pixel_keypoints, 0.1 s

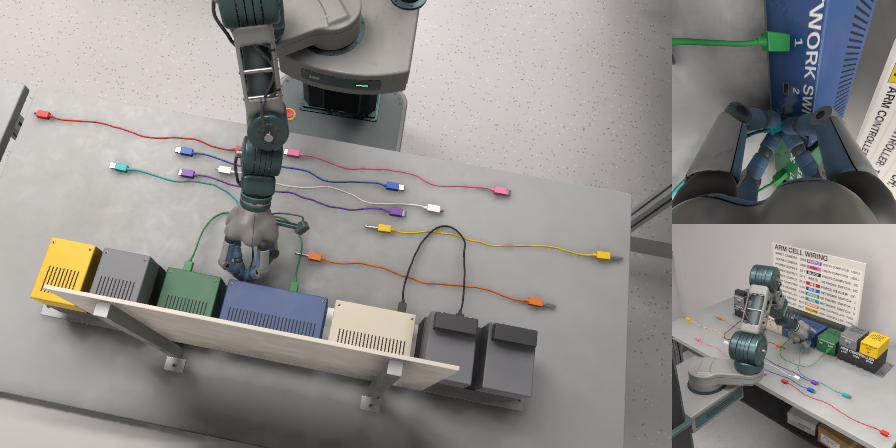R -182 103 1225, -18 87 46, -78 16 -60, 9, tips 0 -19 155, 9 0 151, 0 9 151, -20 0 156. Base. Camera 1248, 1 -34 -94

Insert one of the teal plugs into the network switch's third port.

R414505498413581494403585499t500523486i477500483m500477483r535500475 B500500500
